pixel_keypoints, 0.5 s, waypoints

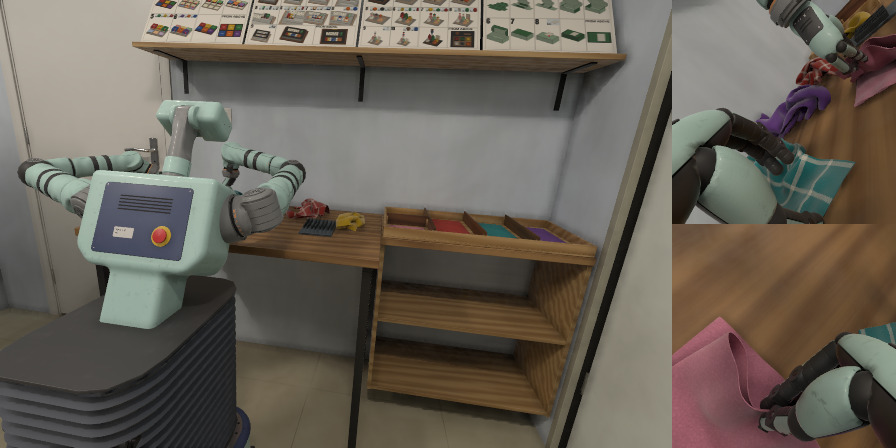R -399 -69 1290, 46 87 16, -87 42 25, 0, tips 12 32 105, 18 41 105, 2 40 106. L -628 -123 1341, 34 85 40, -86 45 -23, 44, tips 13 -11 104, 18 -67 105, 4 -67 105. Base. Camera 1158, 6 -96 -27

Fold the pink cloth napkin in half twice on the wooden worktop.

R397418481410462487405464486t503520492i499489495m502494496 L343414496351459495363451491t500495500i500503500m500502500 B500500500
